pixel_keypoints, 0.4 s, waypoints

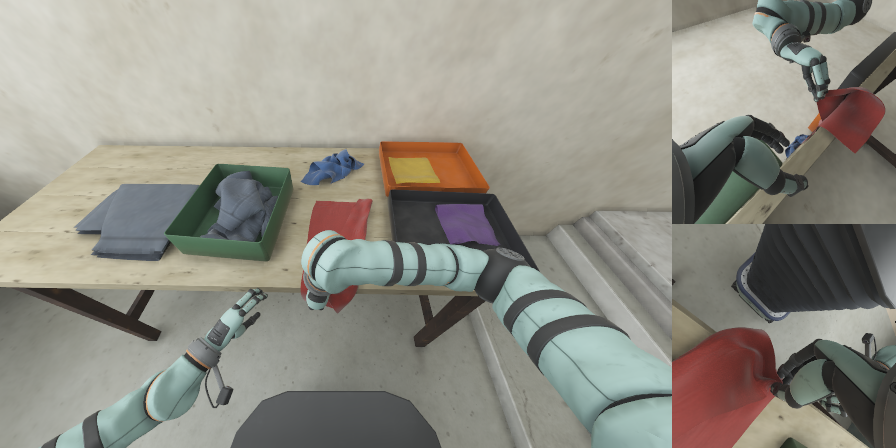R -41 135 511, -13 -9 99, -27 96 6, 0, tips 13 34 103, 17 46 104, 3 47 104. L -181 193 525, 40 -12 91, -32 91 26, 43, tips 13 -11 105, 18 -68 105, 4 -67 105. Base. Head 0 40. Camera 1327, 0 -65 -76

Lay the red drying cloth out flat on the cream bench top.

R500614478492574483489581480t501506498i500496498m500499500 L377664500420639502426602498t500500500i500499500m500500500 B500500500
